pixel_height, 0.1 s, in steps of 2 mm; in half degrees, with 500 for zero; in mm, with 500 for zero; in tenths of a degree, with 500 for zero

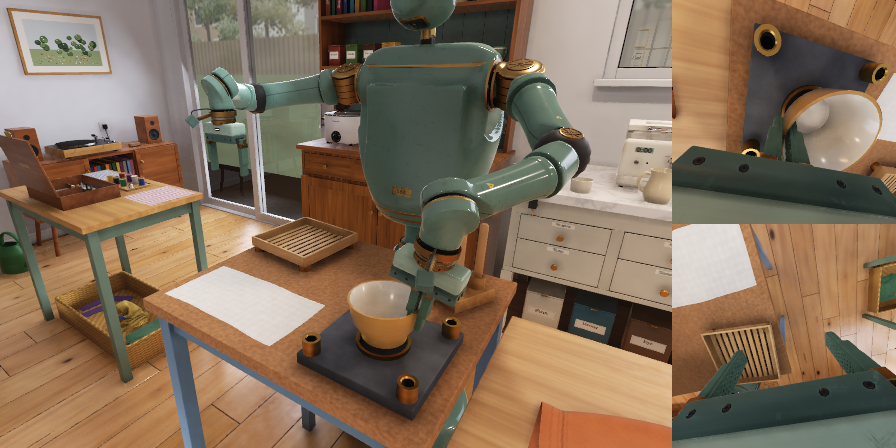R -293 246 1058, 0 100 0, -81 0 59, 110. L 129 392 562, -15 98 11, -80 -18 57, 6. Base. Camera 1334, 0 36 93, 100 1 0

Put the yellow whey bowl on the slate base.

R228167544 L415320470500500501494 B500500500
